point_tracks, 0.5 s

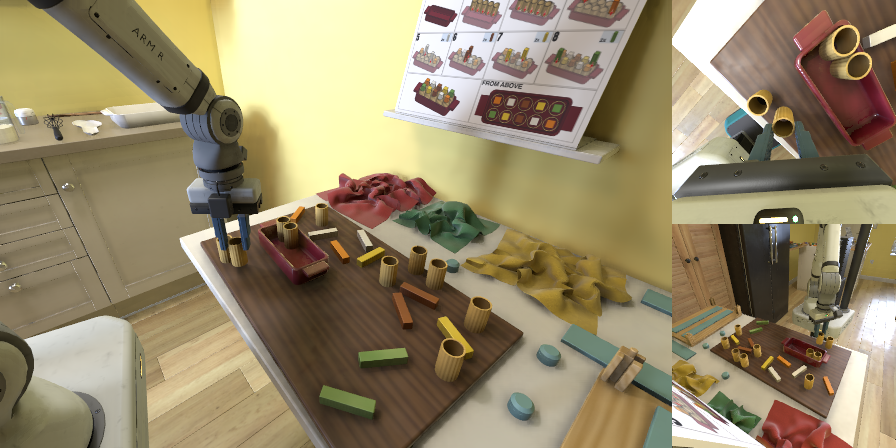R -189 35 580, -2 86 51, 100 0 3, 30. Camera 404, 1 -86 -51
0: (223.3, 182.1, 0.519)
1: (220.7, 241.5, 0.579)
2: (247.6, 241.4, 0.581)

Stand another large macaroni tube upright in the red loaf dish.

0: (264.9, 140.1, 0.511)
1: (259.5, 204.1, 0.574)
2: (283.7, 205.8, 0.569)
